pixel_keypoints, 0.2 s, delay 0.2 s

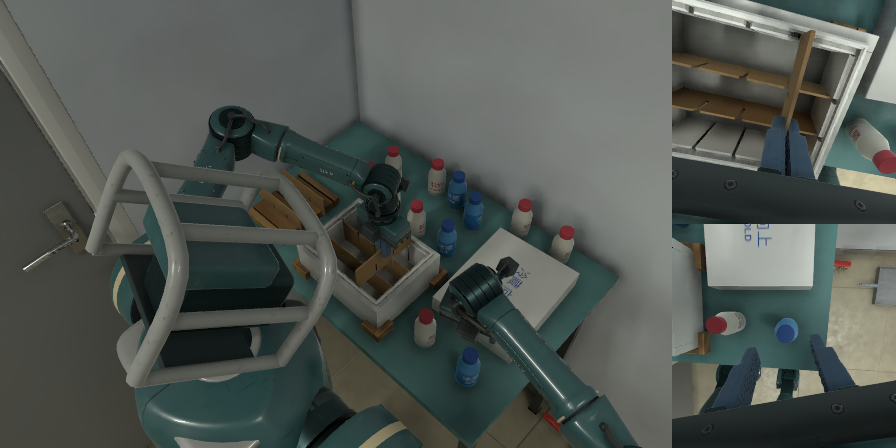R 250 187 980, 23 44 87, 85 35 -40, 52. L 105 57 1200, 9 64 76, 68 52 -52, 2. Base. Camera 1883, -9 -64 -76

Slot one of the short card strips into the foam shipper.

R638624500 L546501524549556524544550521 B500500500
